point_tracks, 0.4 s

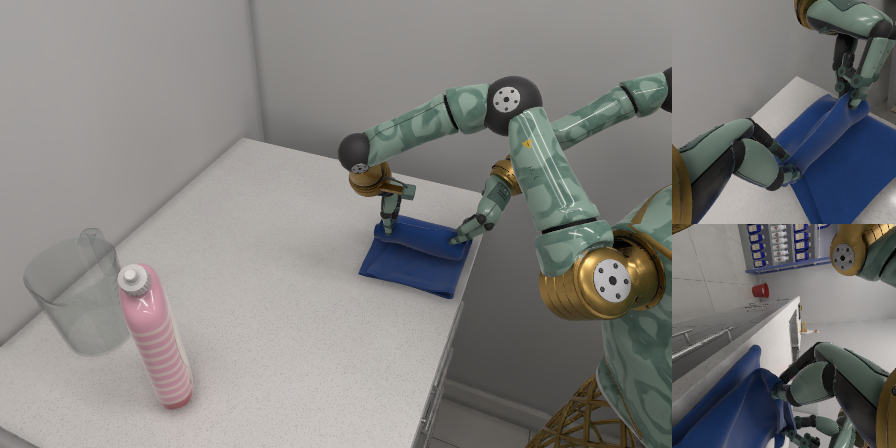R 203 22 849, -63 55 55, -33 45 -83, 0, tips 12 34 105, 13 47 106, 6 38 53. L 96 2 875, 8 85 52, -41 50 -76, 0, tips 13 -27 105, 14 -41 105, 6 -38 53. Camera 632, -1 -77 -64
0: (513.5, 194.5, 0.783)
1: (455.8, 233.3, 0.857)
2: (454.3, 238.9, 0.841)
3: (0.012, 0.034, 0.105)
4: (0.013, 0.047, 0.106)
5: (0.006, 0.038, 0.053)
10: (388.5, 161.2, 0.813)
11: (388.1, 227.3, 0.868)
12: (391.9, 221.6, 0.883)
13: (0.013, -0.027, 0.105)
14: (0.014, -0.041, 0.105)
15: (0.006, -0.038, 0.053)

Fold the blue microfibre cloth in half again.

0: (506.9, 223.6, 0.784)
1: (449.1, 259.2, 0.858)
2: (447.5, 265.3, 0.841)
3: (0.019, 0.075, 0.076)
4: (0.024, 0.004, 0.075)
5: (0.006, 0.037, 0.053)
10: (381.2, 188.3, 0.816)
11: (381.5, 252.8, 0.870)
12: (385.4, 246.7, 0.885)
13: (0.019, -0.069, 0.079)
14: (0.024, -0.003, 0.074)
